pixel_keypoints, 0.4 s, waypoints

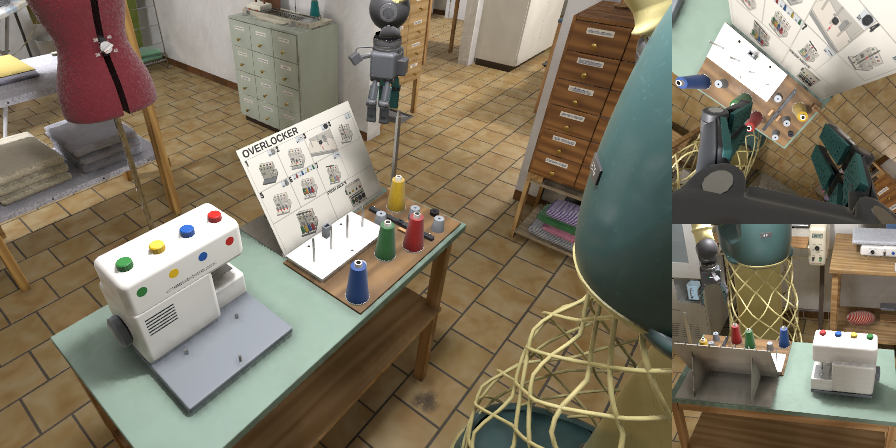R 115 -278 1105, 0 79 61, 35 -57 74, 86. Camera 794, 0 -79 -61

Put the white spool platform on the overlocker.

R520350489507431497529406484
